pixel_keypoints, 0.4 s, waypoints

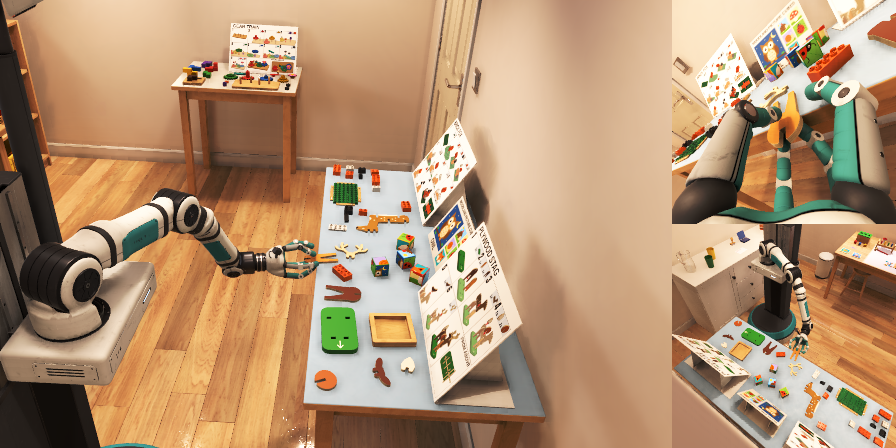R -78 114 1804, 98 -5 18, -5 85 52, 26, tips 0 -18 146, 49 -16 147, 13 18 146, -13 18 147, -49 -16 147. Base. Camera 1048, 5 -85 -52

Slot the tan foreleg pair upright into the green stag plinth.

R439554500476545502476556498t500511500i501500500m496494500r504495500l500500500 B500500500
